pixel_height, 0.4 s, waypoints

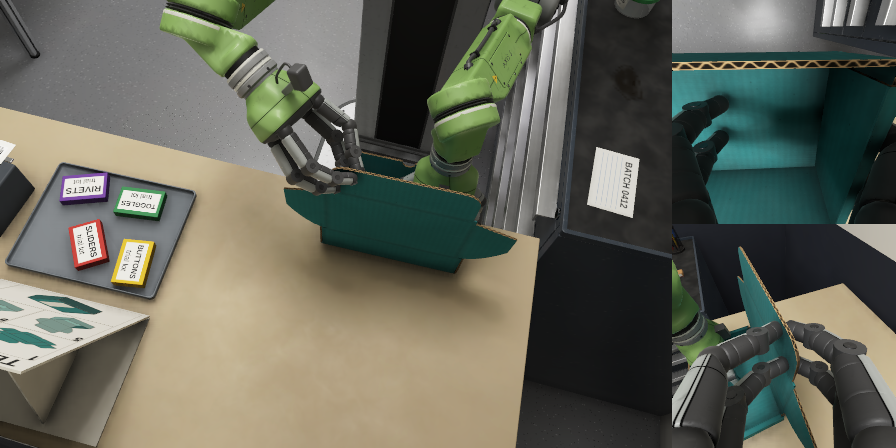R 23 597 385, 68 50 -54, -61 -3 -80, 0, tips 18 -7 146, 18 7 147, -18 13 145, -18 -3 145. L 180 821 444, 2 100 -9, 96 -5 -27, 98, tips 18 57 146, 18 -56 146, -18 -62 147, -18 59 147. Base. Camera 841, 2 88 47, 100 -2 0

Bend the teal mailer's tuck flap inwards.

R346168241467492509500t500526484i500460470m500466478r500532475 L434219014499500497496t500498500i500502501m500502500r500497500
